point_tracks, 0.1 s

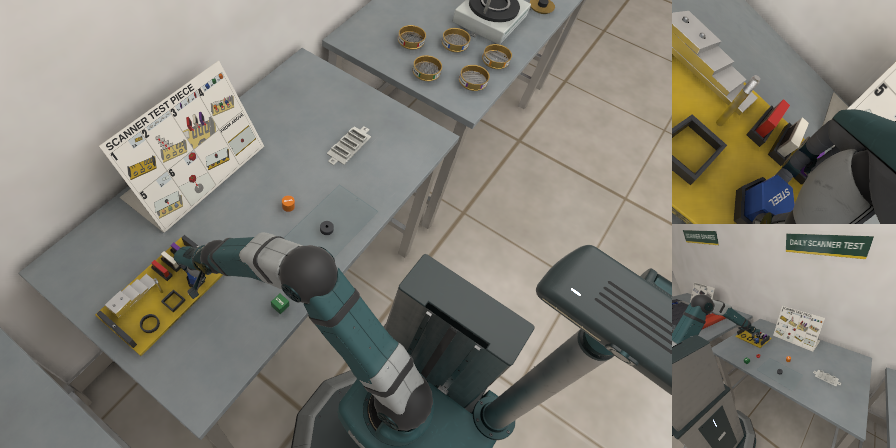R -374 133 1379, -4 53 85, -79 -53 29, 17, tips 14 24 124, 16 68 125, 7 45 63. Base. Camera 1301, 5 -53 -85
0: (183.7, 251.3, 1.278)
1: (197.8, 277.5, 1.374)
2: (187.8, 269.5, 1.385)
3: (0.014, 0.024, 0.124)
4: (0.016, 0.068, 0.125)
5: (0.007, 0.045, 0.063)
base: (0.000, 0.000, 0.000)

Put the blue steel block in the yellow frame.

0: (183.8, 251.5, 1.279)
1: (195.8, 276.1, 1.377)
2: (189.8, 271.3, 1.383)
3: (0.015, 0.040, 0.120)
4: (0.018, 0.052, 0.120)
